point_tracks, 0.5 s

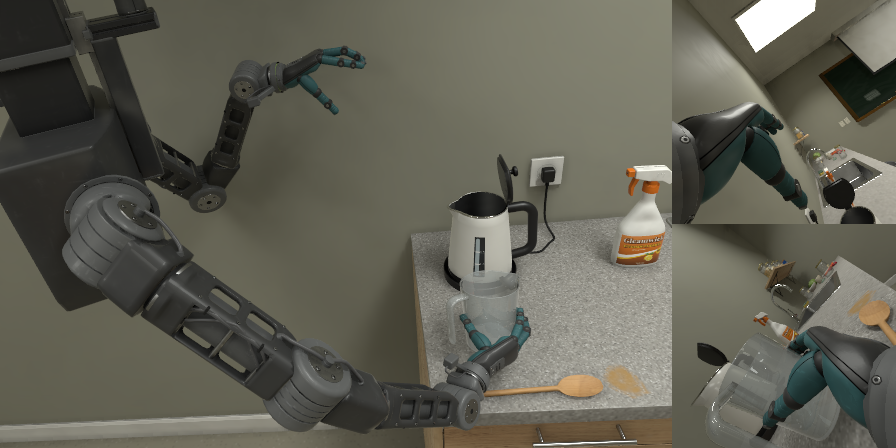R 323 194 1081, 3 -59 81, 99 -12 -12, 96, tips 14 -7 124, 20 108 122, 3 108 125, -14 106 122. L 22 -292 1103, 88 45 16, -45 69 56, 96, tips 15 12 123, 21 -106 124, 4 -106 125, -13 -107 122. Base. Camera 890, -13 -83 -55
0: (502.5, 361.8, 0.984)
1: (461.2, 318.2, 1.088)
2: (517.9, 312.9, 1.074)
3: (0.014, -0.007, 0.124)
4: (0.020, 0.108, 0.122)
5: (0.003, 0.108, 0.125)
6: (-0.014, 0.106, 0.122)
10: (295.0, 58.2, 1.084)
11: (332.9, 108.3, 1.136)
12: (358.1, 62.5, 1.071)
13: (0.015, 0.012, 0.123)
14: (0.021, -0.106, 0.124)
15: (0.004, -0.106, 0.125)
16: (-0.013, -0.107, 0.122)
base: (0.000, 0.000, 0.000)

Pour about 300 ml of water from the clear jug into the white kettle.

0: (502.8, 361.5, 0.983)
1: (463.9, 317.6, 1.087)
2: (515.5, 312.8, 1.074)
3: (0.015, 0.031, 0.126)
4: (0.020, 0.096, 0.126)
5: (0.004, 0.094, 0.126)
6: (-0.011, 0.092, 0.125)
10: (295.1, 58.1, 1.084)
11: (333.0, 108.2, 1.135)
12: (358.2, 62.4, 1.071)
